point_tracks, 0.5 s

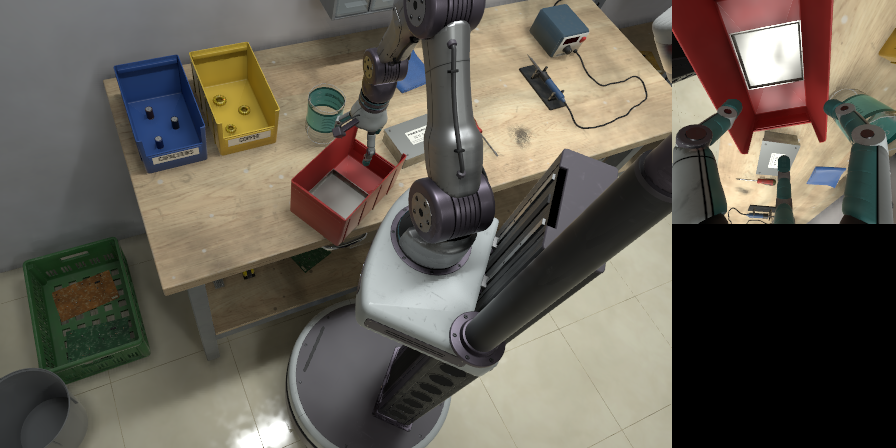R 54 -180 1138, -15 45 88, -21 -88 42, 88, tips 0 -52 124, 43 25 124, -43 25 124. Camera 1052, 13 -50 -86
0: (371.3, 103.5, 1.032)
1: (365.6, 160.5, 1.116)
2: (354.2, 119.6, 1.161)
3: (0.000, -0.052, 0.124)
4: (0.043, 0.025, 0.124)
5: (-0.043, 0.025, 0.124)

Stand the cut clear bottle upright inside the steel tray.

0: (365.7, 95.0, 1.044)
1: (348.9, 156.1, 1.121)
2: (358.9, 104.9, 1.182)
3: (0.000, -0.069, 0.123)
4: (0.059, 0.034, 0.123)
5: (-0.059, 0.034, 0.123)
